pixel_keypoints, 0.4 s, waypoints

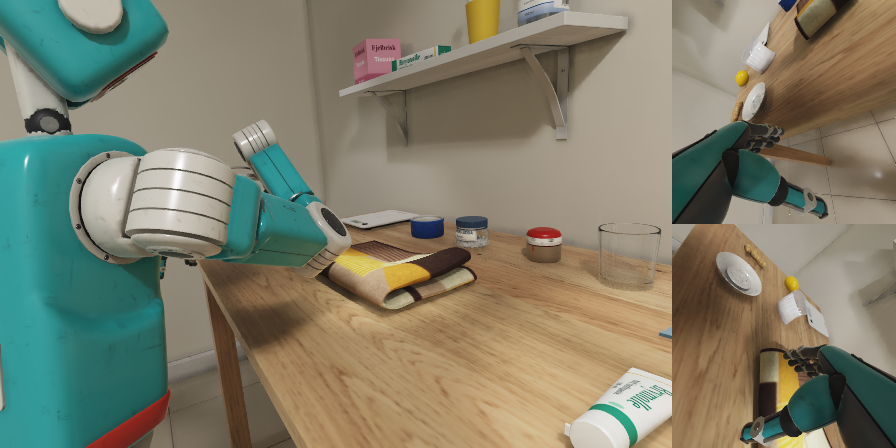R -107 -9 736, 9 98 20, 23 -21 95, 63, tips 10 -8 81, 14 70 82, 3 70 82, -8 70 80, -19 69 68. L -311 87 762, 9 97 20, -48 22 -85, 63, tips 10 7 81, 14 -70 82, 3 -70 83, -8 -70 80, -19 -69 67. Camera 265, -9 -98 -20

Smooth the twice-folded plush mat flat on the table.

done
